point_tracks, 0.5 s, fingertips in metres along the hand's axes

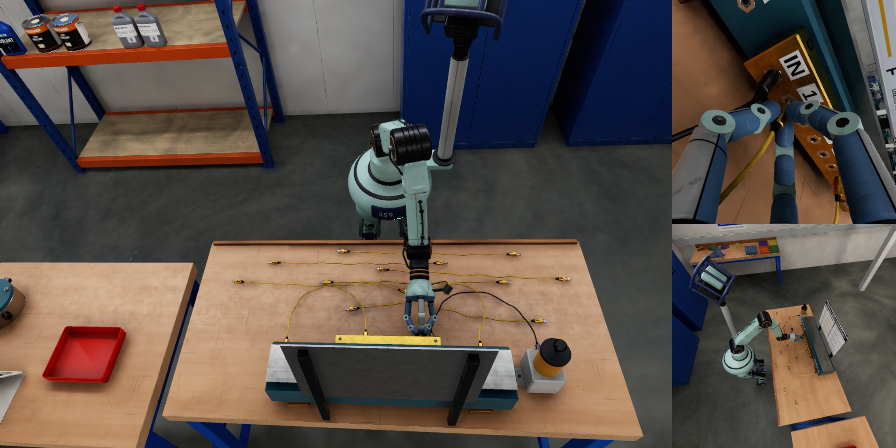R 249 313 1322, -3 95 -32, -92 -16 -37, 7, tips 0 -12 147, 8 5 147, -11 7 147. Base. Camera 1310, -10 -62 -78
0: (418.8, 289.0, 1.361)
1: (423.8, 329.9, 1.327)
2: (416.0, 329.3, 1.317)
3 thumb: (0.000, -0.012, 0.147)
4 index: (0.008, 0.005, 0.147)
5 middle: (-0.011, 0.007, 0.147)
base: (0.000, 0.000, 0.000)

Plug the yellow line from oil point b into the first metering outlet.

0: (419.1, 290.8, 1.357)
1: (423.1, 331.8, 1.322)
2: (417.3, 331.3, 1.315)
3 thumb: (0.000, -0.006, 0.144)
4 index: (0.001, 0.001, 0.142)
5 middle: (-0.003, 0.002, 0.142)
